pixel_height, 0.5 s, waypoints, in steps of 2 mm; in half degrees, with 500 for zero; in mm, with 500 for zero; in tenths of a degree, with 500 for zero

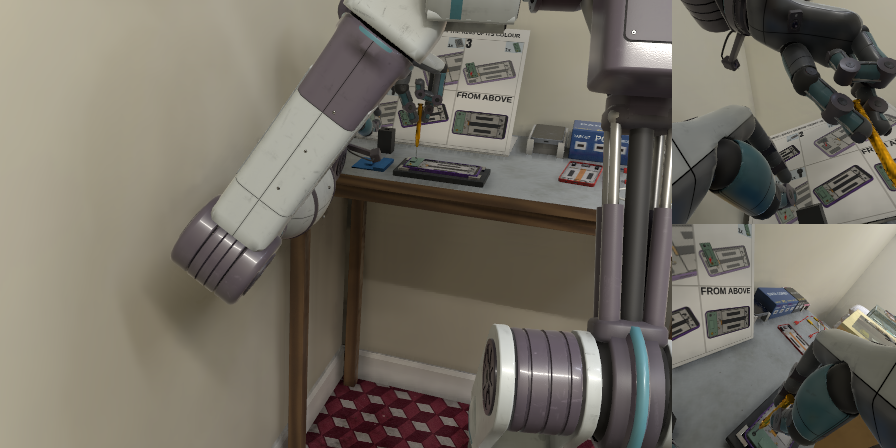R 185 317 1437, 9 100 3, 100 -9 5, 0, tips 23 45 153, 27 67 155, 9 55 79. L 96 347 1526, 44 36 82, 4 91 -42, 0, tips 22 -45 154, 25 -71 155, 9 -55 93. Base. Camera 1254, 1 37 93, 100 -3 0

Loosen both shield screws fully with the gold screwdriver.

R419114467499536501500t506518494i501481492m500500501 L374116453500500500501t500500500i500500501m500499500 B500500500
